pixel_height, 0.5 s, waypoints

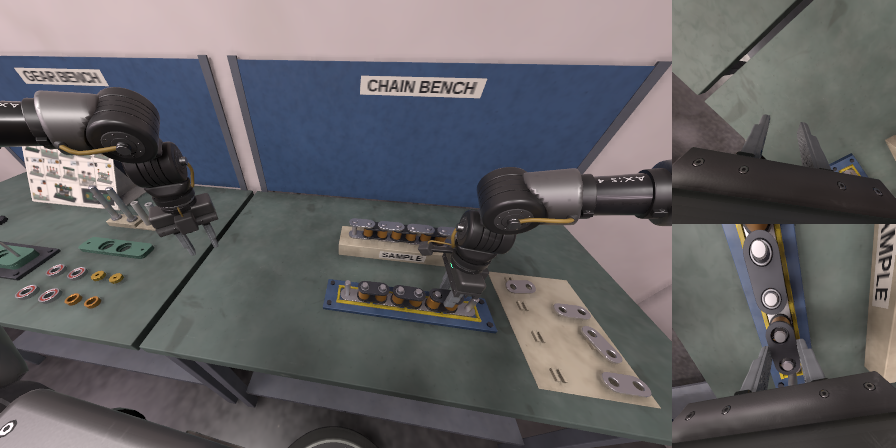R 272 488 300, 0 100 0, 13 0 99, 36. L -318 390 370, 0 100 0, 86 0 52, 39. Base. Camera 562, 0 66 75, 100 0 0

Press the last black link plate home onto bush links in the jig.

R446295067500499500464 B500500500
